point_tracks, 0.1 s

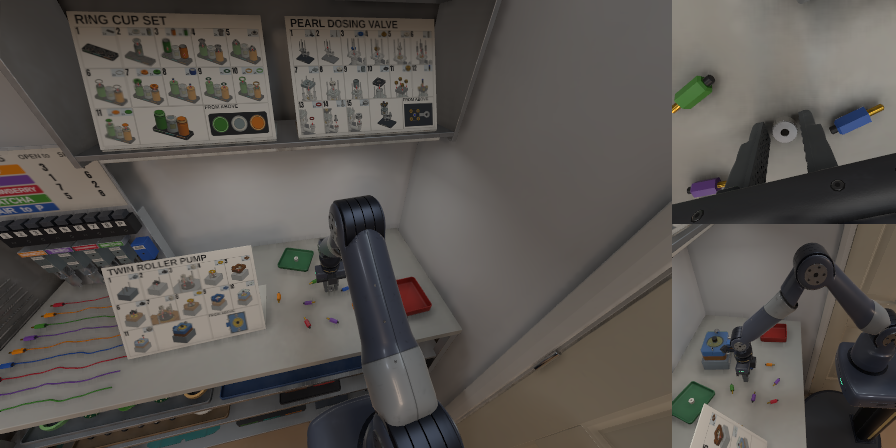R -20 255 898, 1 79 61, 98 -13 15, 29. Base. Camera 774, 0 -78 -62
0: (329.3, 266.7, 0.824)
1: (323.8, 287.8, 0.894)
2: (336.0, 285.7, 0.901)
base: (0.000, 0.000, 0.000)

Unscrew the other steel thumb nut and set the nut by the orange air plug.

0: (329.4, 261.6, 0.808)
1: (323.8, 283.4, 0.878)
2: (336.2, 281.5, 0.885)
